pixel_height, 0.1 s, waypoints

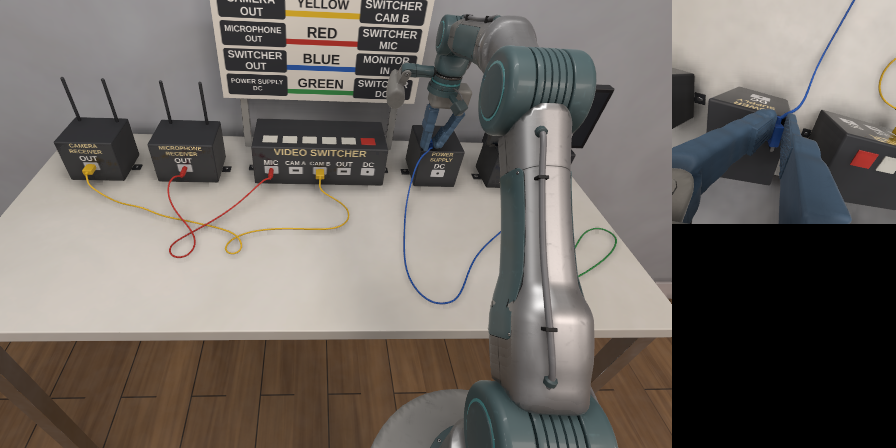R 249 510 849, -4 100 0, -100 -4 -4, 11. Base. Camera 637, 4 68 73, 100 -5 0

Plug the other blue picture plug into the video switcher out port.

R427143126500500499495 B500499500
